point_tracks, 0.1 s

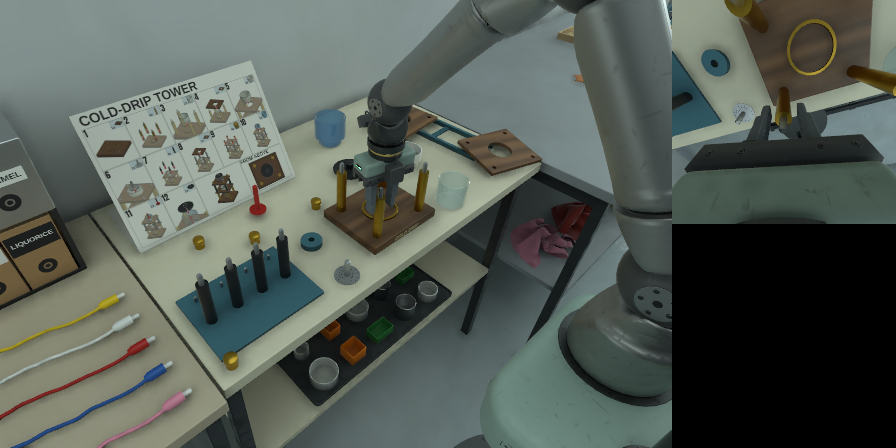R 91 -42 921, -1 75 66, 87 -32 37, 36. Base. Camera 690, 1 -75 -66
0: (384.2, 152.0, 0.841)
1: (367.8, 206.3, 0.911)
2: (390.9, 198.0, 0.931)
base: (0.000, 0.000, 0.000)

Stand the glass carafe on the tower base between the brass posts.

0: (383.7, 152.2, 0.841)
1: (367.6, 206.9, 0.910)
2: (390.2, 198.1, 0.932)
